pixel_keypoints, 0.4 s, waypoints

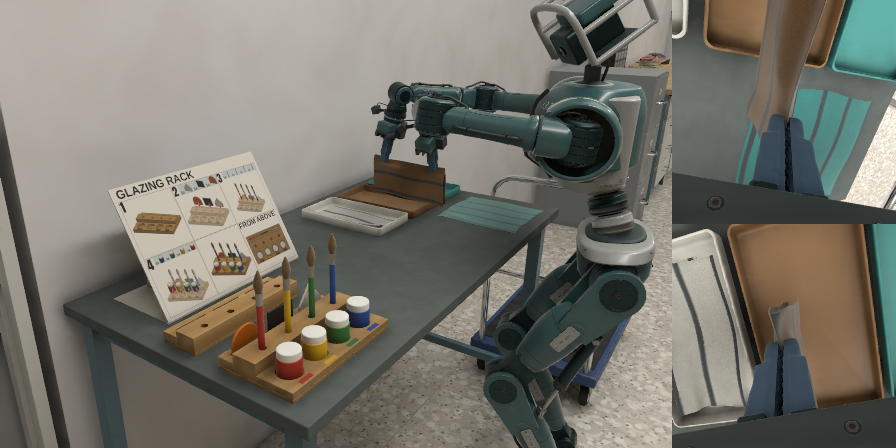R 154 -211 1865, -20 90 40, 59 -21 78, 2. L 293 -172 1761, 18 76 62, 55 -60 58, 2. Base. Camera 614, -1 -94 -35

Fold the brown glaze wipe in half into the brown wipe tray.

R554345520543398523545396519 L586362521591408521590412524 B500500500
